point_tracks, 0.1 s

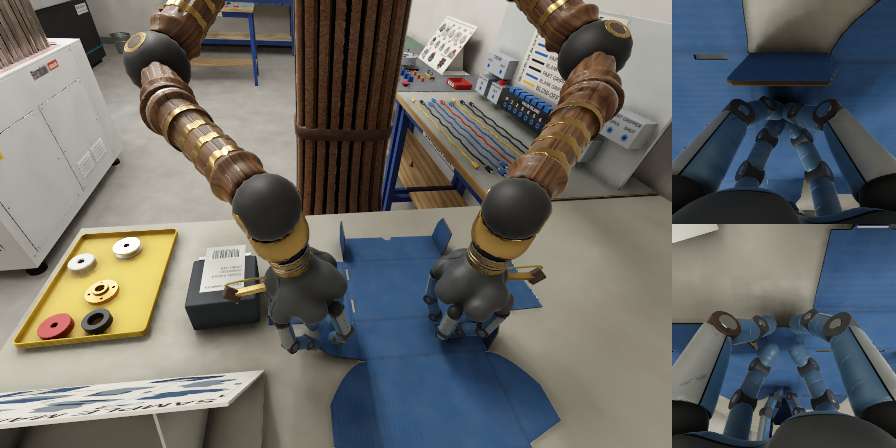R -22 186 571, 21 73 65, 61 -62 49, 29, tips 0 -26 181, 25 -2 181, 0 23 179, -22 0 179. L 210 195 608, -10 76 64, 78 46 -43, 0, tips 0 8 177, 10 0 177, 0 -9 178, -10 0 178. Base. Camera 549, 6 -76 -64
0: (304.0, 287.0, 0.493)
1: (313.7, 338.6, 0.559)
2: (331.3, 317.0, 0.583)
3: (0.000, -0.026, 0.181)
4: (0.025, -0.002, 0.181)
5: (0.000, 0.023, 0.179)
6: (-0.022, 0.000, 0.179)
10: (469.4, 285.5, 0.532)
11: (451.0, 329.3, 0.604)
12: (441.2, 323.0, 0.612)
13: (0.000, 0.008, 0.177)
14: (0.010, 0.000, 0.177)
15: (0.000, -0.009, 0.178)
16: (-0.010, 0.000, 0.178)
base: (0.000, 0.000, 0.000)

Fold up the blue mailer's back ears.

0: (312.4, 276.7, 0.479)
1: (324.1, 330.6, 0.545)
2: (341.7, 308.1, 0.569)
3: (0.000, -0.026, 0.180)
4: (0.023, 0.001, 0.180)
10: (466.2, 290.7, 0.542)
11: (448.3, 333.3, 0.614)
12: (438.7, 327.0, 0.623)
13: (0.000, -0.012, 0.164)
14: (-0.021, 0.000, 0.155)
15: (0.000, 0.023, 0.155)
16: (0.021, 0.001, 0.155)
